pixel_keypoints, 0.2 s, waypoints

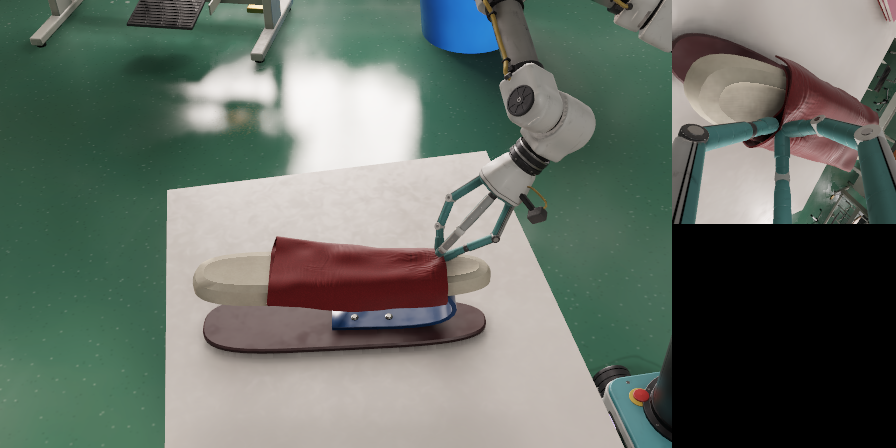R 172 45 1425, -58 68 45, -82 -46 -35, 2, tips 0 -13 200, 5 1 194, -3 0 194. Base. Camera 1142, -5 -75 -66

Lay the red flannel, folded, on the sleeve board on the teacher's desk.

R649464500608544501596533499t500505499i509507504m491507504 B500500500
